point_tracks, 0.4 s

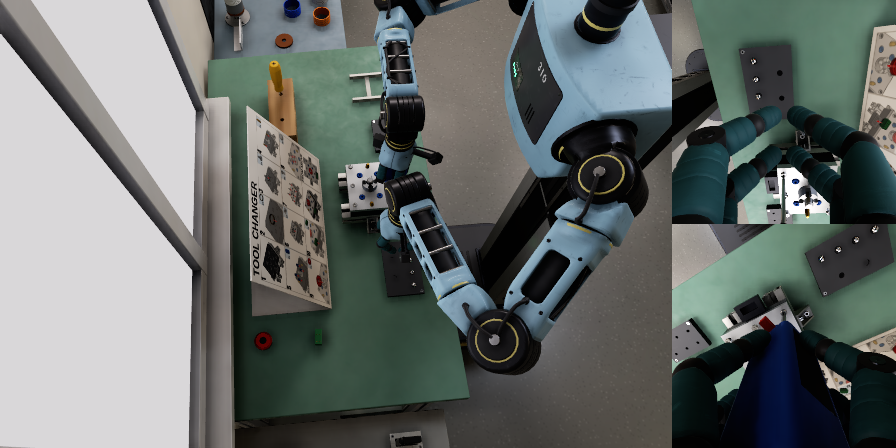R 129 -112 1190, 1 41 91, -37 85 -38, 19, tips 20 -17 129, 19 18 130, -19 17 130, -19 -17 130. L 132 38 1156, 2 41 91, -100 2 2, 3, tips 19 10 131, 19 -10 131, -19 -9 131, -19 10 131. Base. Camera 2106, -2 -41 -91
0: (398.0, 143.1, 1.081)
1: (395.8, 165.5, 1.197)
2: (390.0, 179.7, 1.183)
3: (0.020, -0.017, 0.129)
4: (0.019, 0.018, 0.130)
5: (-0.019, 0.017, 0.130)
6: (-0.019, -0.017, 0.130)
10: (401.3, 216.8, 1.047)
11: (390.8, 240.6, 1.156)
12: (401.6, 240.4, 1.156)
13: (0.019, 0.010, 0.131)
14: (0.019, -0.010, 0.131)
15: (-0.019, -0.009, 0.131)
16: (-0.019, 0.010, 0.131)
base: (0.000, 0.000, 0.000)

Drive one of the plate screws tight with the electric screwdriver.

0: (397.8, 143.4, 1.084)
1: (394.5, 168.4, 1.198)
2: (390.9, 177.3, 1.189)
3: (0.018, 0.009, 0.116)
4: (0.019, -0.021, 0.105)
5: (-0.019, -0.021, 0.105)
6: (-0.017, 0.022, 0.104)
10: (401.1, 216.9, 1.047)
11: (390.7, 240.7, 1.157)
12: (401.5, 240.4, 1.156)
13: (0.019, 0.010, 0.130)
14: (0.019, -0.009, 0.131)
